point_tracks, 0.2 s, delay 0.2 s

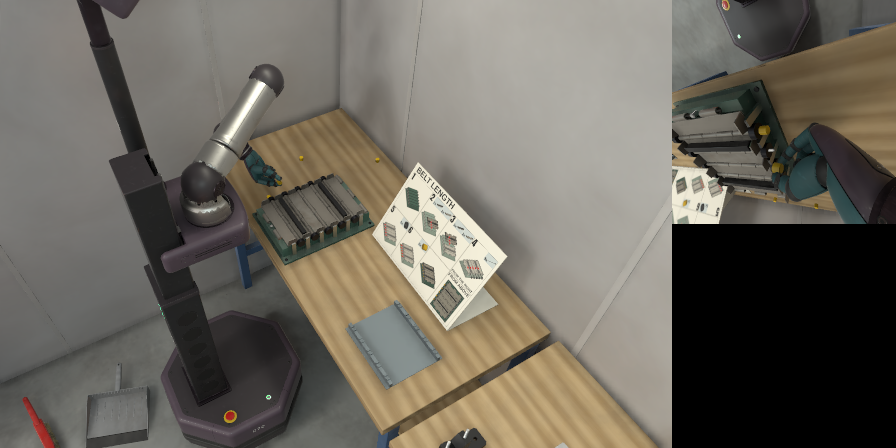R -198 -147 1983, 91 37 -19, -8 61 79, 3, tips 15 33 124, 16 59 126, 7 43 70, -10 40 63, -21 40 57. Base. Camera 1488, 1 -66 -75
0: (246.1, 167.7, 2.006)
1: (277.0, 177.7, 1.973)
2: (277.0, 182.2, 1.992)
3: (0.015, 0.033, 0.124)
4: (0.016, 0.059, 0.126)
5: (0.007, 0.043, 0.070)
6: (-0.010, 0.040, 0.063)
7: (-0.021, 0.040, 0.057)
base: (0.000, 0.000, 0.000)

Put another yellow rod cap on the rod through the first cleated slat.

0: (247.4, 176.3, 2.042)
1: (277.1, 184.7, 2.002)
2: (277.5, 188.9, 2.017)
3: (0.016, 0.037, 0.123)
4: (0.017, 0.055, 0.125)
